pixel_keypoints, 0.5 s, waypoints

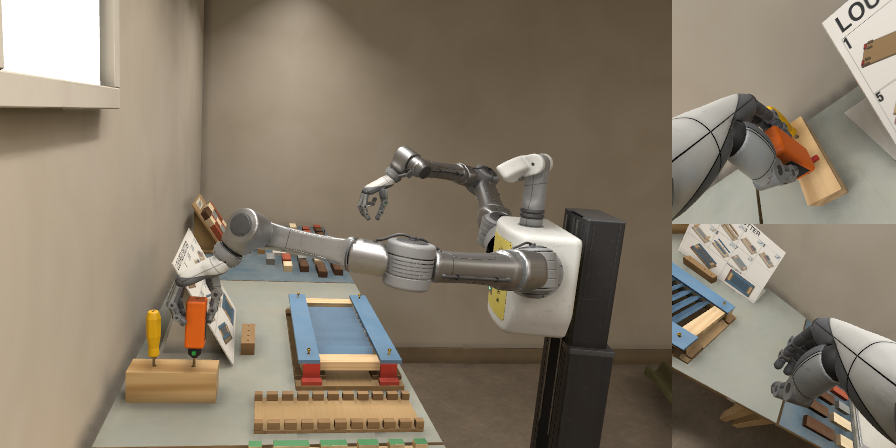R 130 -28 2030, -6 98 18, -99 -4 -14, 18, tips 16 34 134, 26 68 135, 7 68 135, -11 43 71. L -306 202 1262, -6 98 18, 99 4 13, 36, tips 14 -24 134, 25 -76 135, 7 -77 135, -11 -74 132. Base. Camera 1475, 6 -98 -18

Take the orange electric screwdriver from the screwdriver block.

R538436500543487500529486500t500500501i500501500m500500500r500500500 L362528494370609494351608495t504459485i497525492m499513496r500506498 B500500500
